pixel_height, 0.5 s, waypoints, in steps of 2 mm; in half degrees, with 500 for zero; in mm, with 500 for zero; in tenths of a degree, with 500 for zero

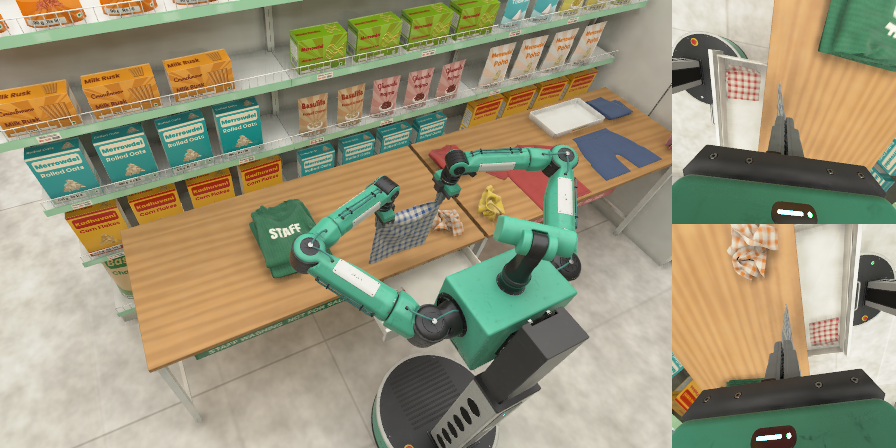R 455 1229 1134, -7 100 3, 43 6 -90, 2. L 213 1247 1018, 0 100 6, -43 -6 90, 2. Base. Camera 2359, 3 77 63, 100 -4 0

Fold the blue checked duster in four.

R439201563498500498498 L377227549498500501498 B500500500
